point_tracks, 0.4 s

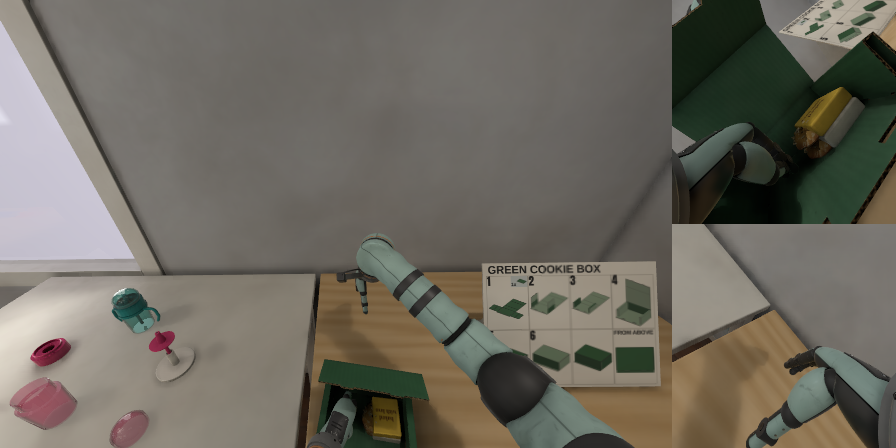R 73 206 621, 3 96 28, -6 -28 96, 81, tips 13 -10 103, 18 89 104, 3 90 105. L 34 419 502, 21 53 82, -32 83 -45, 0, tips 11 -47 99, 17 -37 104, 3 -42 104. Base. Camera 1382, -2 -87 -48
0: (361.5, 257.9, 0.587)
1: (364.5, 309.2, 0.573)
2: (358.4, 287.4, 0.669)
3: (0.013, -0.010, 0.103)
4: (0.018, 0.089, 0.104)
5: (0.003, 0.090, 0.105)
10: (340.0, 420.3, 0.403)
11: (348.8, 415.2, 0.498)
12: (351.4, 404.4, 0.507)
13: (0.011, -0.047, 0.099)
14: (0.017, -0.037, 0.104)
15: (0.003, -0.042, 0.104)
base: (0.000, 0.000, 0.000)

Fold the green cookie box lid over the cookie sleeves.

0: (361.5, 257.8, 0.588)
1: (364.6, 309.1, 0.574)
2: (358.4, 287.3, 0.670)
3: (0.013, -0.011, 0.103)
4: (0.018, 0.090, 0.104)
10: (341.1, 404.5, 0.426)
11: (349.3, 402.5, 0.520)
12: (351.8, 392.4, 0.530)
13: (0.013, -0.041, 0.102)
14: (0.017, -0.035, 0.103)
